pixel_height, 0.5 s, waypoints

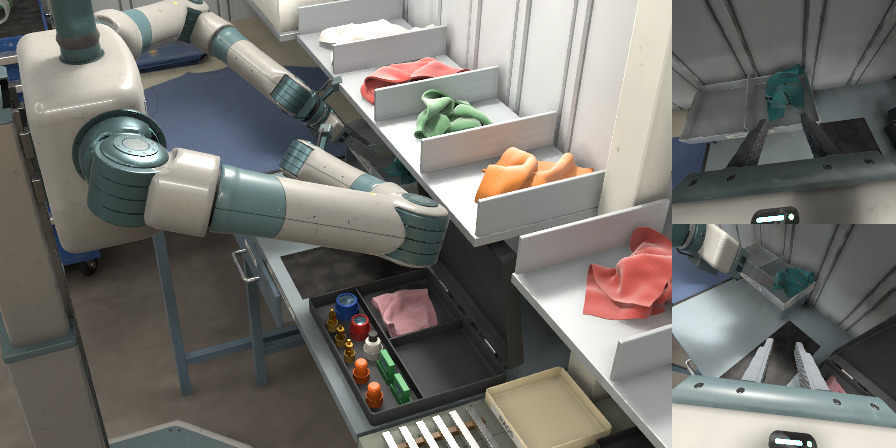R 15 993 1493, 37 71 60, 85 0 -52, 40. L 55 1015 1724, 66 71 25, 35 0 -94, 62. Base. Camera 1191, -1 58 82, 100 2 0

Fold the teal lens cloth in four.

R352197198 L381151155500500500500 B500500500
